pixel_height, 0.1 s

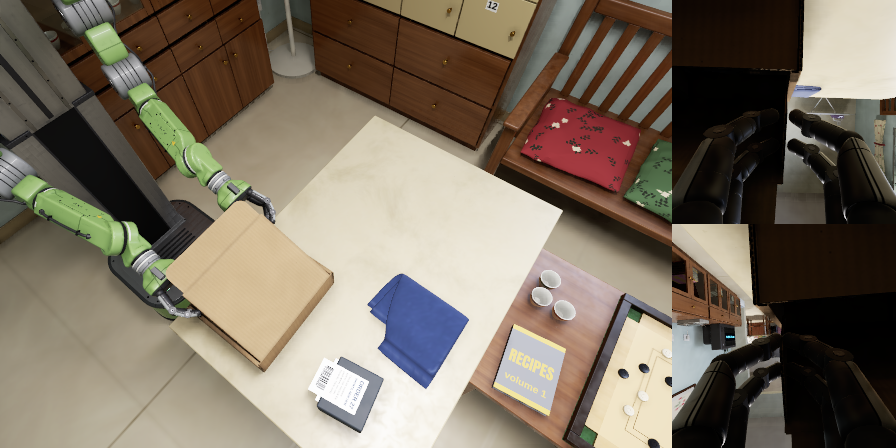R -343 875 292, 74 37 -56, 62 -4 78, 0, tips 18 -8 146, 18 6 146, -18 7 146, -18 -7 146. L -202 864 515, 74 38 -56, 60 1 80, 9, tips 18 12 146, 18 -13 146, -18 -12 147, -18 12 146. Base. Camera 995, -2 86 51, 100 2 0

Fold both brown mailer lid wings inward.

R198308119500500500501t500512494i501486493m501487494r501511495 L260212143502500501533t500519500i500483500m500483500r500518500
